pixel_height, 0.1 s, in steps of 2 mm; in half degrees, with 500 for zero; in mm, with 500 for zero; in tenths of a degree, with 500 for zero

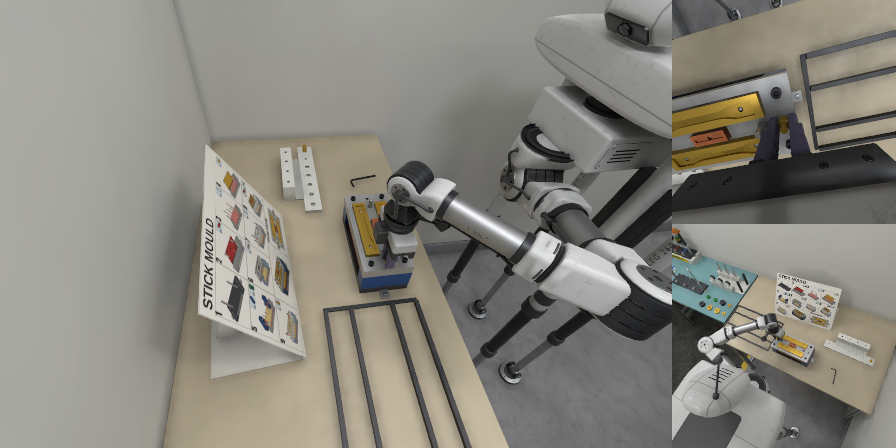R 151 595 437, 0 100 -1, 15 -1 -99, 14. Base. Camera 1564, 4 74 67, 100 -5 0

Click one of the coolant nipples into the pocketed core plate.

R388258485500500501512 B500500500
